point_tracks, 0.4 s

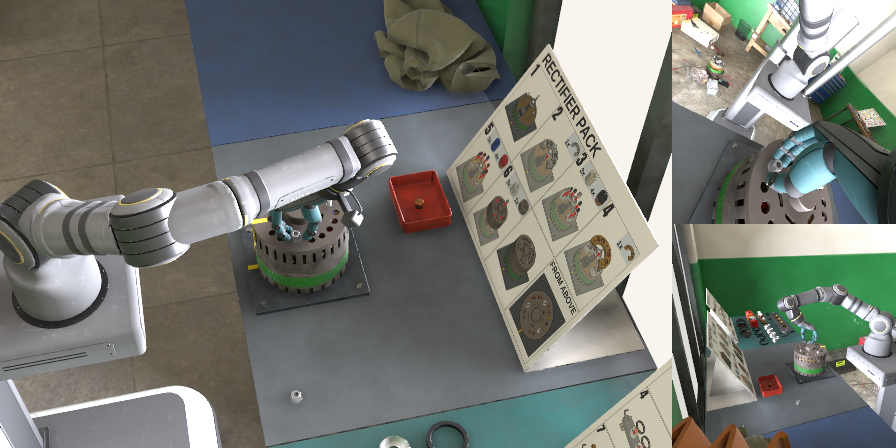R -59 14 1495, 1 64 77, -98 -13 13, 16, tips 13 25 104, 20 54 105, 6 53 105. Base. Camera 1279, -2 -65 -76
0: (292.1, 178.2, 1.403)
1: (307.6, 233.5, 1.492)
2: (284.1, 230.4, 1.497)
3: (0.013, 0.025, 0.104)
4: (0.020, 0.054, 0.105)
5: (0.006, 0.053, 0.105)
base: (0.000, 0.000, 0.000)

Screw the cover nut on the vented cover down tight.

0: (291.7, 178.4, 1.402)
1: (302.0, 233.0, 1.493)
2: (289.1, 231.3, 1.495)
3: (0.014, 0.038, 0.101)
4: (0.019, 0.046, 0.103)
5: (0.005, 0.046, 0.103)
